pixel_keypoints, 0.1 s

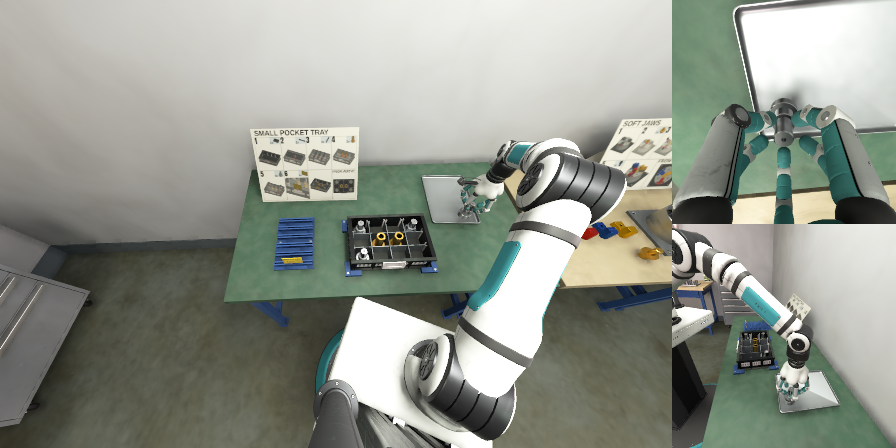R 549 -81 900, 1 53 85, 87 -42 26, 40, tips 0 -28 147, 27 -8 146, 16 23 146, -16 22 146, -27 -9 146. Base. Camera 800, 0 -53 -85

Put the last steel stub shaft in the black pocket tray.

R651438500630472502639465498t500505500i495501500m498497500r503496500l504501500
